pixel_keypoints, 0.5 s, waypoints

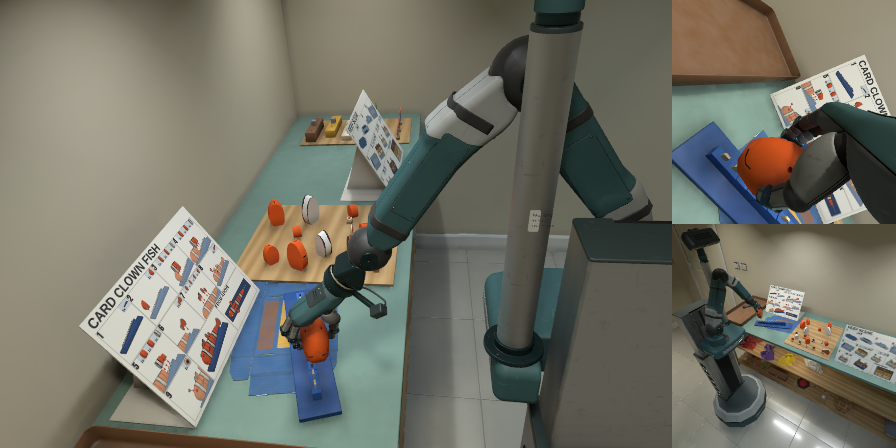R -42 219 941, 4 70 71, -97 19 -14, 48, tips 15 15 124, 24 77 125, 7 79 125. Base. Camera 1637, -9 -85 -52

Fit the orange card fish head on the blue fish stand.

R474609504492660502464669504t501514498i500493499m500493499 B484500507
